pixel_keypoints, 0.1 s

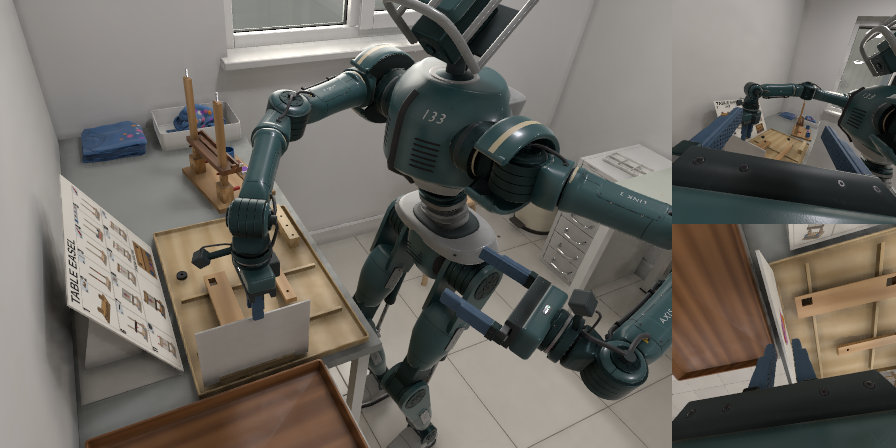R -150 155 913, -6 79 61, -42 -57 70, 23. L 192 74 699, -76 -53 38, 63 -44 64, 110. Base. Camera 876, 6 -79 -61

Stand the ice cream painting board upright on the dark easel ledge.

R416557505 L710652500 B500500500
